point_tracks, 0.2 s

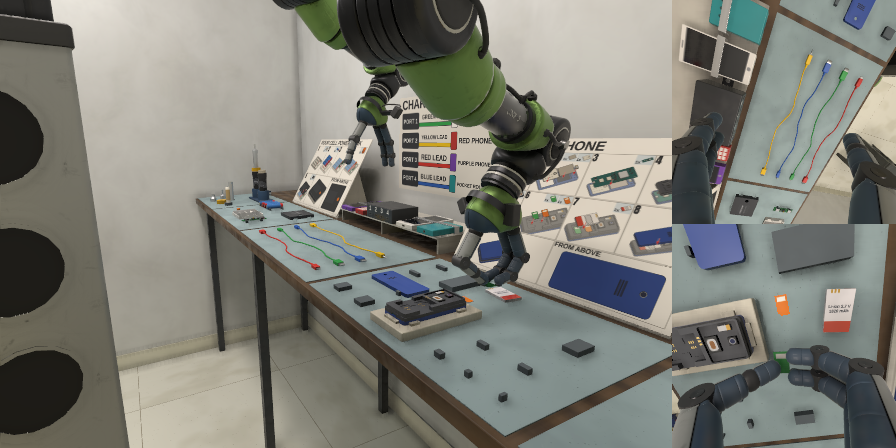R 238 94 640, 1 98 21, 93 -9 36, 6, tips 0 -12 129, 12 11 131, -12 11 131. L 85 -162 1035, -5 99 14, -74 6 -67, 126, tips 0 75 145, 12 -74 147, -12 -74 147. Base. Camera 280, -2 -98 -21
0: (492.5, 207.5, 0.616)
1: (480.8, 284.3, 0.636)
2: (493.8, 282.0, 0.645)
3: (0.000, -0.012, 0.129)
4: (0.012, 0.011, 0.131)
5: (-0.012, 0.011, 0.131)
10: (371.5, 109.9, 1.017)
11: (347.8, 157.4, 0.986)
12: (387.3, 160.0, 1.084)
13: (0.000, 0.075, 0.145)
14: (0.012, -0.074, 0.147)
15: (-0.012, -0.074, 0.147)
base: (0.000, 0.000, 0.000)

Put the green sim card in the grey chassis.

0: (477.0, 208.9, 0.609)
1: (468.0, 286.3, 0.630)
2: (478.3, 284.2, 0.638)
3: (0.000, -0.008, 0.127)
4: (0.012, 0.008, 0.129)
5: (-0.012, 0.008, 0.129)
10: (371.5, 110.0, 1.018)
11: (347.9, 157.4, 0.986)
12: (387.3, 160.1, 1.084)
